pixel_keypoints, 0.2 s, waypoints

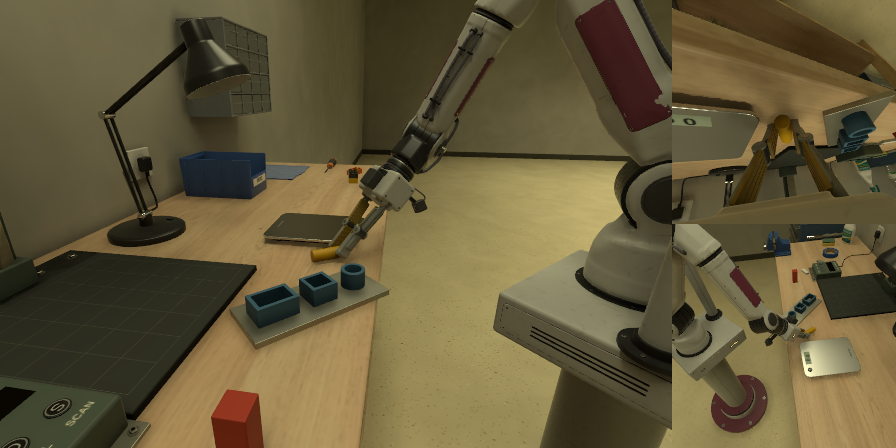R 11 44 727, -61 79 1, 40 31 -86, 24. Camera 321, 0 -94 -35

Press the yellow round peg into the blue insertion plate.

R540459499502526485506532513
